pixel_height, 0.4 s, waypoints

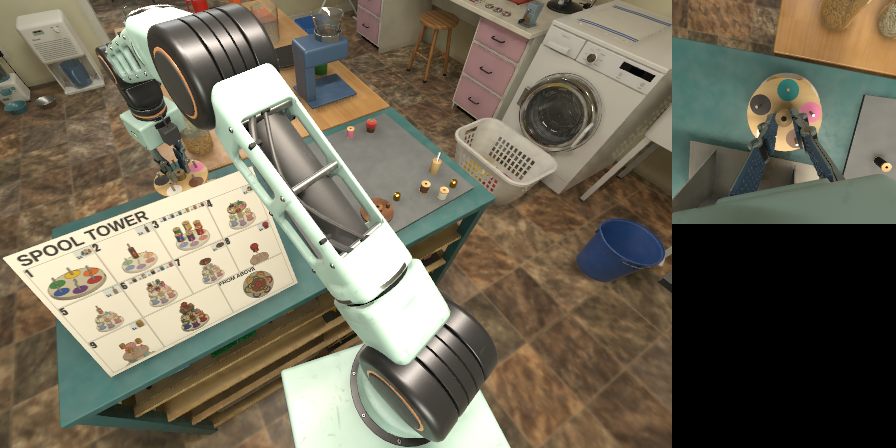R -392 541 554, -14 98 10, 56 0 83, 26. Base. Head -18 54. Camera 696, 0 81 58, 100 0 0

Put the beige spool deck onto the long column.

R181176129500500500495 B500500500
